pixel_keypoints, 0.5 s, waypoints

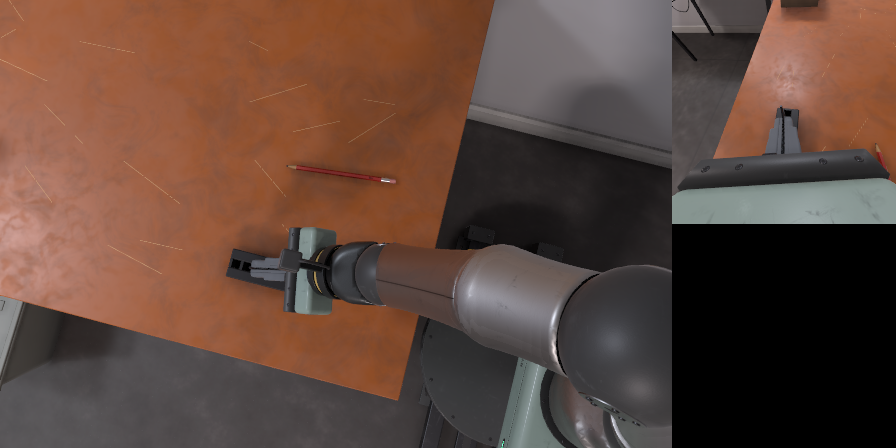R -106 64 871, -75 2 66, 6 -99 11, 2. Camera 957, -1 -11 -99

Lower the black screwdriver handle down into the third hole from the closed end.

R487570526427575524428557523
